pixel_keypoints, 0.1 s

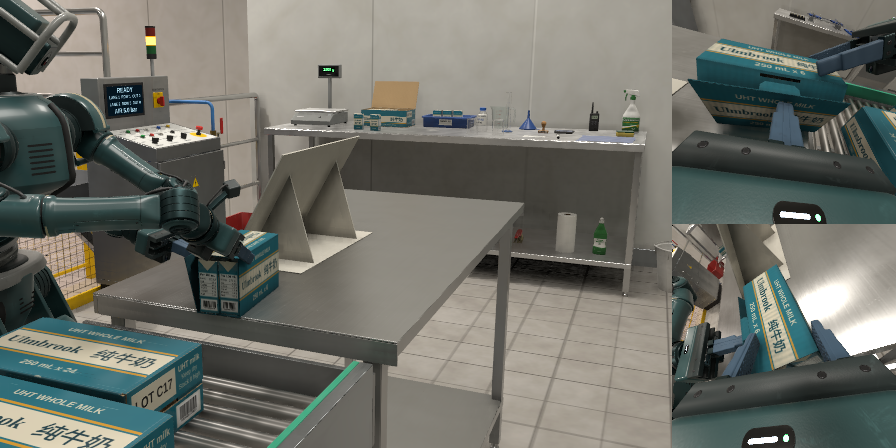R -198 47 1338, 25 33 91, 86 36 -37, 73. L -268 64 1426, 88 36 -30, -39 21 -90, 0. Base. Camera 471, 0 -97 -23

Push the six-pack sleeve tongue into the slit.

R367507501375525500412551501 L318514499363549497370544501 B500500500
